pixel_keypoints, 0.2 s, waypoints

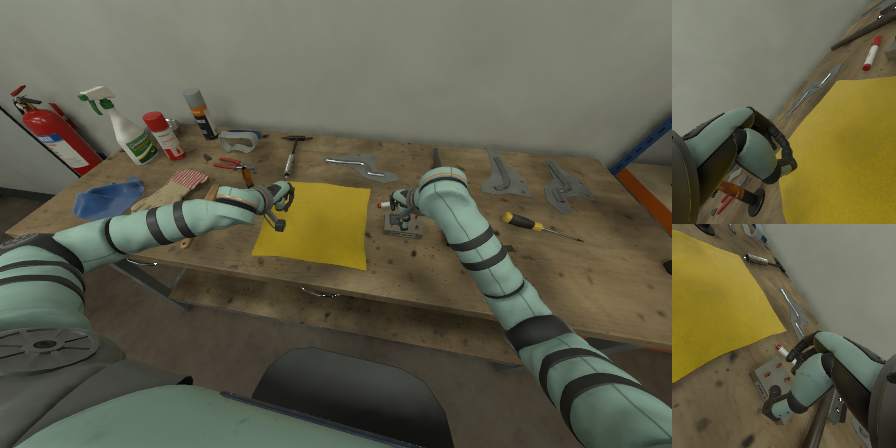R 156 -15 581, 1 62 78, -17 -77 61, 25, tips 13 13 91, 13 65 91, 5 37 63. L -128 -57 625, 13 34 93, -32 90 -29, 0, tips 15 -33 91, 16 -43 92, 5 -37 61. Base. Head 12 48. Camera 702, -1 -63 -78

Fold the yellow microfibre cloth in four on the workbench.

R570437501564506486554475514t501485513i502518514m499524535 L437435499t501500500i500501499m500500500 B500500500 E501500
